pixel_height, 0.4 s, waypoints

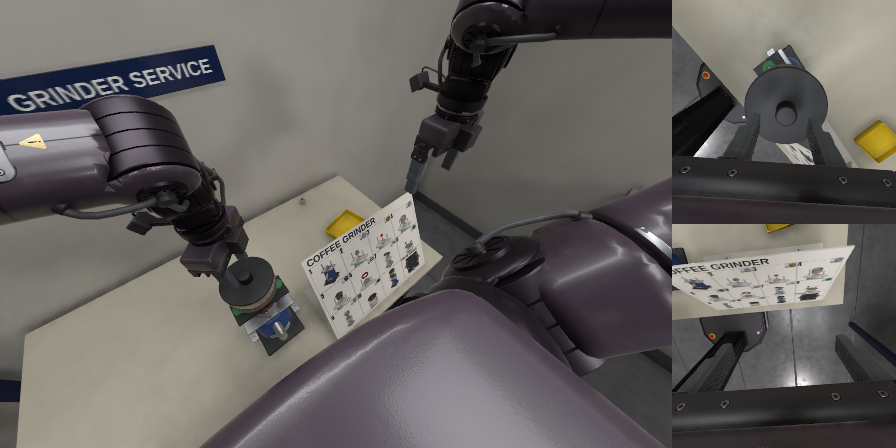R 192 287 366, 0 100 0, 79 0 62, 110. L -193 391 210, 0 100 0, 3 0 100, 50. Base. Camera 750, 0 77 64, 100 0 0

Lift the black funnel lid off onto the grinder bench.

R430173464 L242274326 B500500500
